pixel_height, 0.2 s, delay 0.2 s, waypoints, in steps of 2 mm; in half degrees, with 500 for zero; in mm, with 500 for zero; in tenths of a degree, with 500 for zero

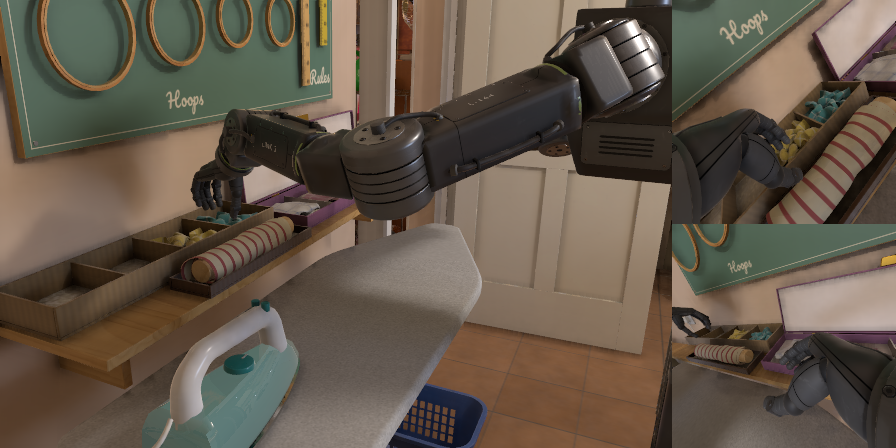R 75 290 1272, -33 58 -75, -93 -5 37, 47, tips 13 10 104, 17 69 105, 4 71 105, -10 69 102, -23 70 91. L -197 280 984, -6 97 24, 72 21 -67, 35, tips 13 -15 105, 18 -63 106, 3 -63 105, -11 -63 102, -23 -65 92. Base. Camera 1366, 0 30 95, 100 0 0

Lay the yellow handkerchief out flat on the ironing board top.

R370186529467499509491t500504500i500495500m500494500r500496500l500496500 L198201543498485508499t500500500i500499500m500499500r500498500l500499500 B500500500
